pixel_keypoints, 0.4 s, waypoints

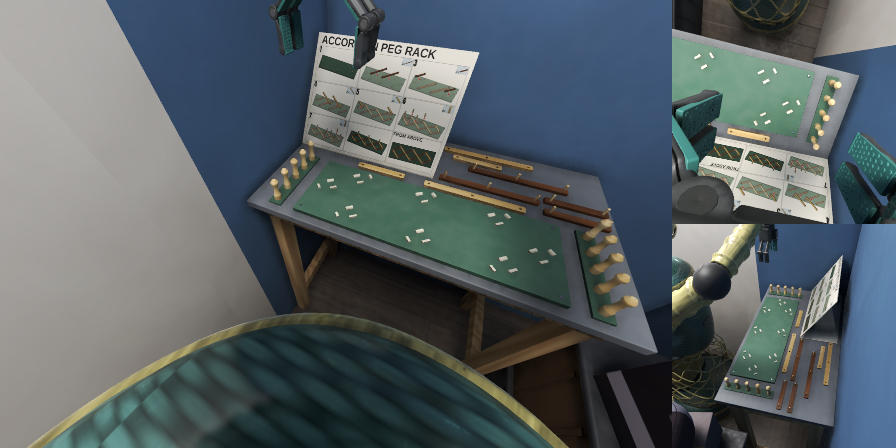R -15 -254 369, 0 63 77, -88 -37 30, 112. Base. Camera 436, 0 -64 -77

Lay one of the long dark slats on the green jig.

R496108517524263530472248498 B500500500
